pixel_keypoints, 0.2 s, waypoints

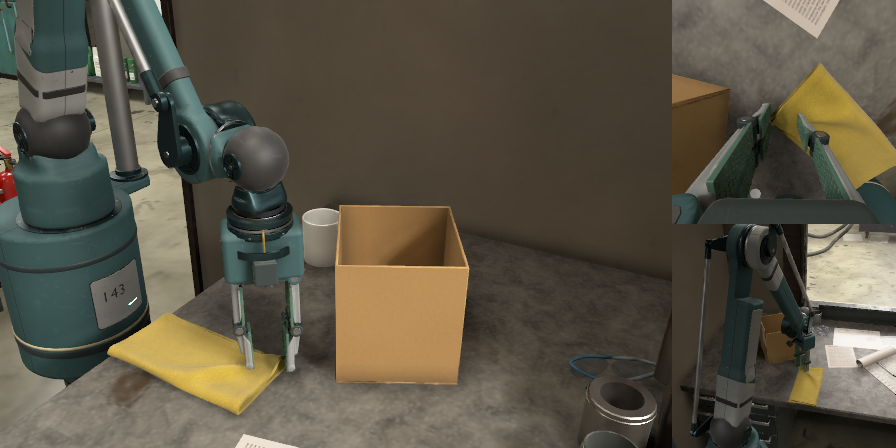R -102 188 950, 1 90 44, -98 9 -17, 46. Camera 622, 0 -90 -44

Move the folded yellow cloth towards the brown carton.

R425573494451672494407680494
